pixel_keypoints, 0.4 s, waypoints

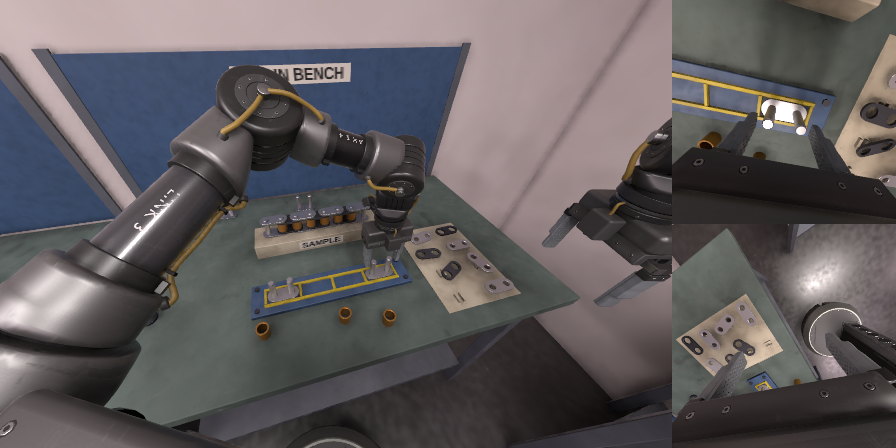R 406 73 378, 0 75 66, -3 66 -75, 110. L 121 91 592, 0 75 66, 97 -17 18, 72. Base. Camera 534, 0 -75 -66

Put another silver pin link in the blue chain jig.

R801479500 L530450517543502515509512513 B500500500
